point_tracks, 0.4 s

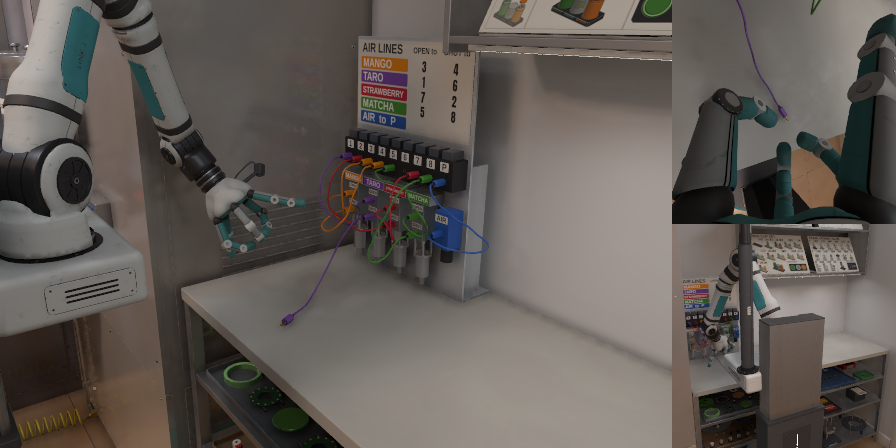R -153 35 1256, 63 77 14, -30 40 -86, 31, tips 0 -25 133, 110 -36 132, 13 19 132, -13 18 133, -113 -36 129. Base. Camera 594, 0 -95 -32
0: (223.8, 195.1, 1.240)
1: (266.4, 234.6, 1.278)
2: (256.4, 245.0, 1.234)
3: (0.000, -0.025, 0.133)
4: (0.110, -0.036, 0.132)
5: (0.013, 0.019, 0.132)
6: (-0.013, 0.018, 0.133)
7: (-0.113, -0.036, 0.129)
base: (0.000, 0.000, 0.000)

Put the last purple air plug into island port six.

0: (242.2, 199.4, 1.234)
1: (274.8, 248.2, 1.261)
2: (256.7, 257.6, 1.232)
3: (0.000, -0.022, 0.133)
4: (0.114, -0.037, 0.128)
5: (0.013, 0.018, 0.132)
7: (-0.113, -0.037, 0.129)
